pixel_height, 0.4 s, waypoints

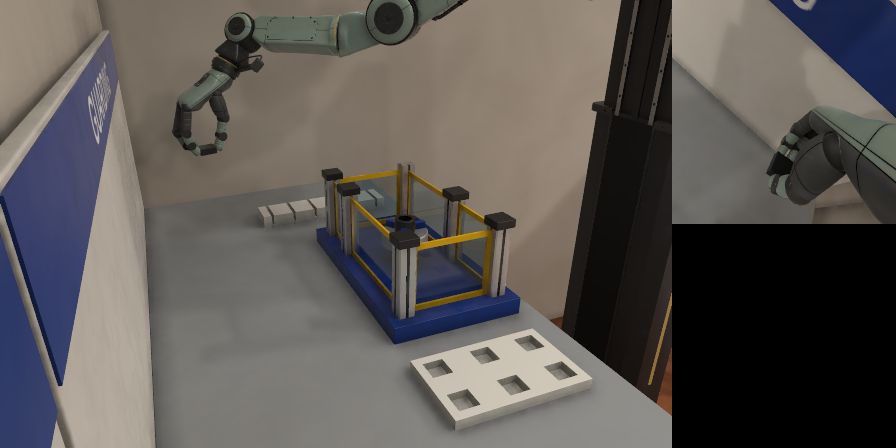R -304 314 1167, 0 100 0, -89 0 -46, 31, tips 19 31 148, 27 81 150, 5 82 150, -16 76 145. Base. Camera 532, -1 41 91, 100 4 0

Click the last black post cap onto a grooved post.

R242145215500501500485t502519495i500488497m500494498r500500500 B500500500
